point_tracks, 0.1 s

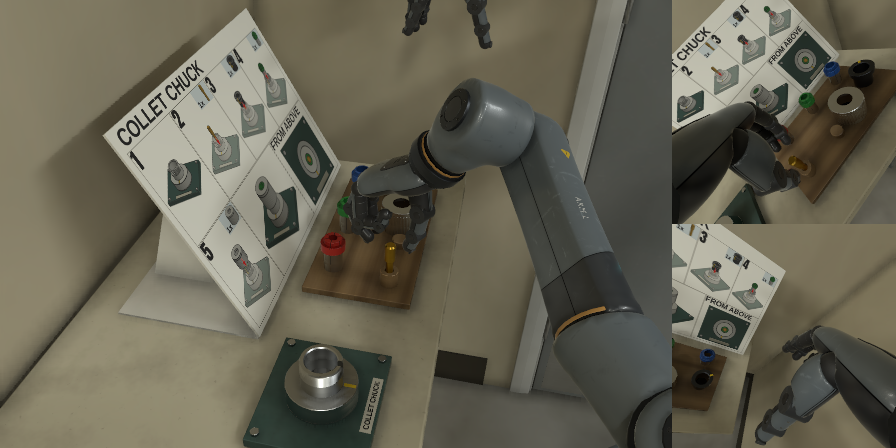R 164 -282 964, 1 81 59, -83 -32 46, 96, tips 17 -13 122, 29 106 124, 6 107 125, -18 107 121. L 69 13 824, 1 81 59, 83 32 -45, 36, tips 17 -21 124, 26 -73 125, 6 -73 125, -13 -40 67. Camera 588, -1 -81 -59
0: (454.8, -55.6, 0.893)
1: (483.4, 38.6, 0.937)
2: (411.8, 23.6, 0.990)
3: (0.017, -0.013, 0.122)
4: (0.029, 0.106, 0.124)
5: (0.006, 0.107, 0.125)
6: (-0.018, 0.107, 0.121)
10: (394.4, 149.5, 0.754)
11: (409.5, 240.6, 0.812)
12: (370.8, 225.8, 0.837)
13: (0.017, -0.021, 0.124)
14: (0.026, -0.073, 0.125)
15: (0.006, -0.073, 0.125)
16: (-0.013, -0.040, 0.067)

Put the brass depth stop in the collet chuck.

0: (454.7, -55.6, 0.893)
1: (483.3, 38.6, 0.937)
2: (411.7, 23.6, 0.990)
10: (394.7, 157.2, 0.760)
11: (409.9, 247.1, 0.817)
12: (371.1, 232.1, 0.843)
13: (0.016, -0.020, 0.124)
14: (0.026, -0.074, 0.125)
15: (0.006, -0.074, 0.125)
16: (-0.013, -0.041, 0.067)
